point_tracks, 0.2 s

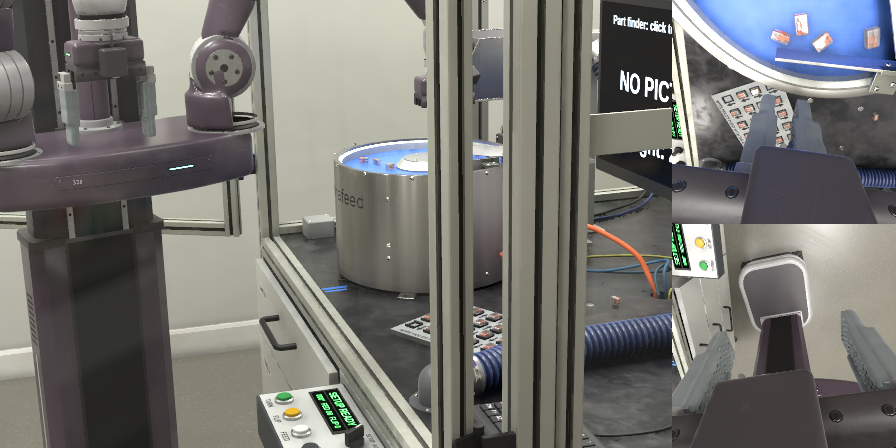R -302 -125 1508, 3 96 27, -88 16 -46, 94. L 190 -136 1954, 3 97 26, 97 -9 22, 16. Base. Camera 673, -4 -96 -27
0: (102.5, 40.6, 1.475)
1: (150.8, 125.3, 1.534)
2: (68.8, 135.5, 1.482)
10: (443.1, 76.2, 1.923)
11: (453.7, 144.1, 1.958)
12: (433.8, 145.7, 1.950)
base: (0.000, 0.000, 0.000)

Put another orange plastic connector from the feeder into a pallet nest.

0: (102.4, 40.6, 1.475)
1: (150.8, 125.3, 1.533)
2: (68.9, 135.6, 1.481)
10: (440.0, 73.2, 1.938)
11: (449.7, 140.3, 1.976)
12: (431.3, 142.5, 1.963)
